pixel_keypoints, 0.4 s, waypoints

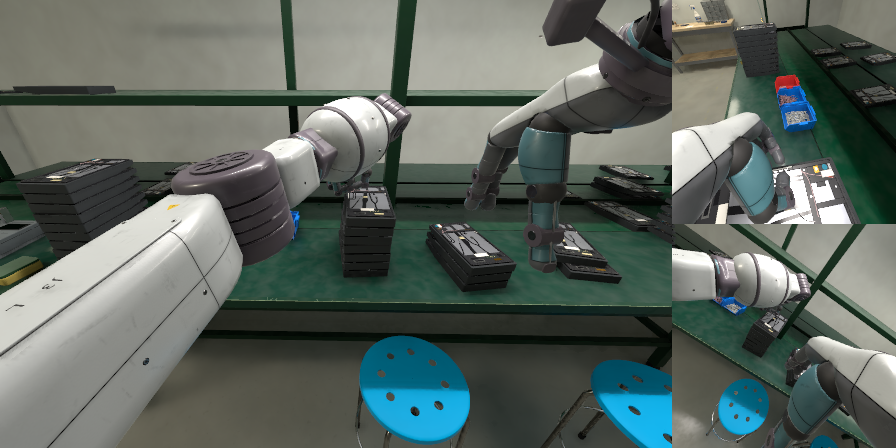R 205 -3 331, 0 88 47, 2 -47 88, 119, tips 21 -13 152, 30 130 154, 6 130 155. L 47 -99 823, 19 60 78, 97 -26 -5, 5, tips 24 -40 133, 26 -77 136, 9 -54 93. Camera 506, 0 -88 -47

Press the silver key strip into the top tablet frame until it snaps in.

R701337500 L507400495516445496511447495t500501499i500500500m500499499
